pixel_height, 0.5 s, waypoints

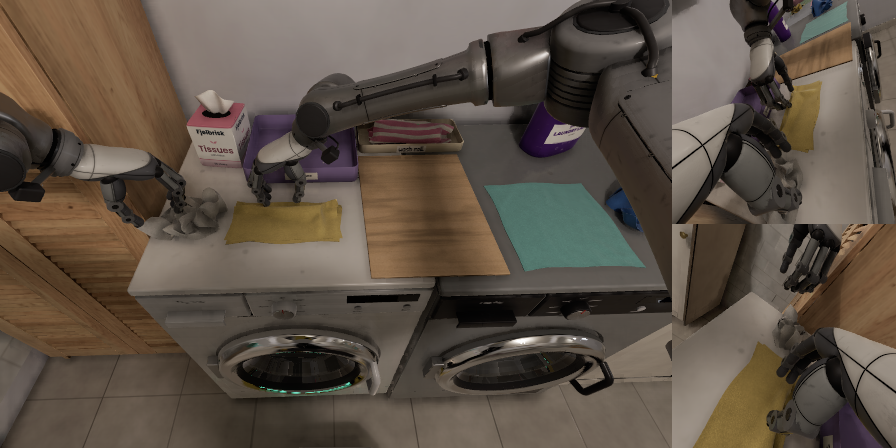R -112 473 482, -1 100 0, -100 -1 0, 44, tips 14 21 134, 25 81 135, 7 81 136, -11 82 131. L -313 416 388, 0 100 0, -79 0 -62, 49, tips 13 -19 134, 25 -83 136, 7 -83 135, -11 -84 131. Base. Head 0 49. Camera 553, 0 75 66, 100 0 0

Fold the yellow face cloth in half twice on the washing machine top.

R285217016501500500499t500501500i500499500m500499500r500499500 L156211137500500500501t500500500i500500500m500501500r500500500 B500500500
